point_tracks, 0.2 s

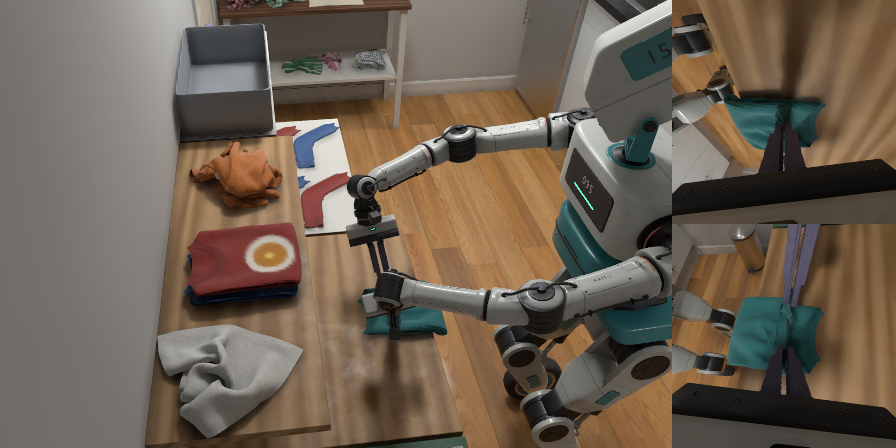R 127 150 1621, 24 94 24, -97 24 4, 7. L 143 220 1539, 12 32 94, -97 24 3, 4. Base. Camera 2006, 0 -75 -66
0: (373.1, 237.4, 1.592)
1: (388.4, 279.0, 1.620)
2: (378.3, 281.5, 1.621)
10: (390.9, 301.7, 1.426)
11: (387.6, 312.7, 1.539)
12: (397.1, 310.4, 1.538)
base: (0.000, 0.000, 0.000)

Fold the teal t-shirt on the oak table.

0: (372.1, 238.1, 1.593)
1: (387.6, 279.5, 1.622)
2: (377.4, 282.0, 1.622)
10: (389.9, 302.3, 1.427)
11: (387.3, 313.1, 1.540)
12: (395.7, 311.0, 1.539)
